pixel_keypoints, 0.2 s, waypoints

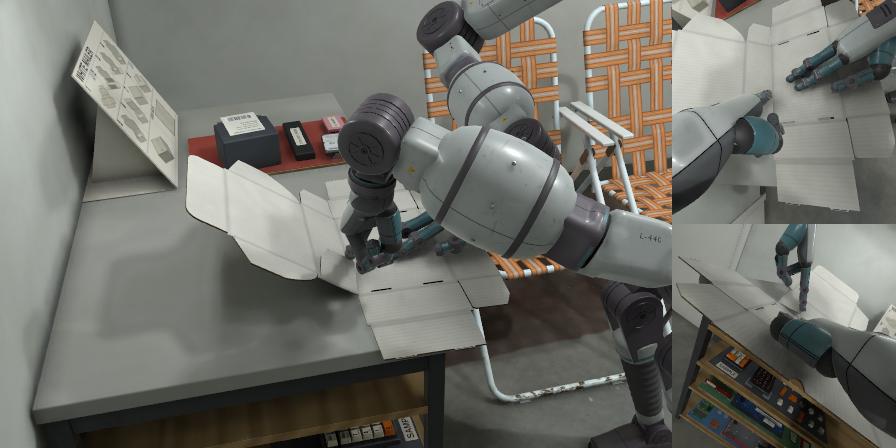R 192 73 1276, -20 89 41, -92 -3 -38, 52, tips 74 112 84, 38 177 120, 6 191 124. L 80 88 1062, 30 94 15, 48 -2 -87, 0, tips 36 -102 108, 41 -185 109, 8 -50 80. Base. Camera 1470, -6 -86 -50

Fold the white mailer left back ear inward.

R621476503621565503592568508t502501501i499505493m501486515 L538462487565579485556578489t500500500i503505507m500499500 B500500500
